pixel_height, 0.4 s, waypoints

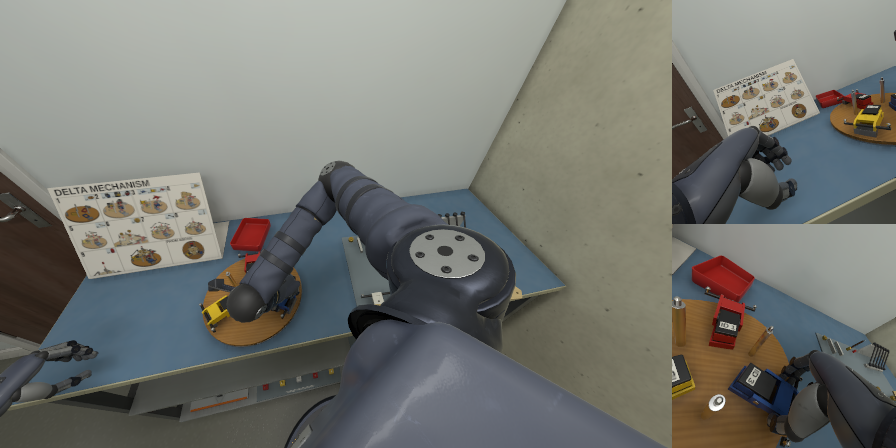R -155 611 298, -2 100 0, 32 1 95, 45, tips 15 16 124, 23 76 126, 6 76 126, -9 40 59, -20 38 54. L -545 562 120, 27 88 38, 19 34 -92, 20, tips 15 -30 124, 21 -64 126, 4 -64 125, -12 -65 122, -27 -67 110. Base. Head -55 46. Camera 663, 0 72 70, 100 0 0

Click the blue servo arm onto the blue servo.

R281297053500500499510t500495500i500505500m500505500r499501504l500501504 L084364102500500500499t500500500i500500500m500501500r500498500l500499500 B500500500
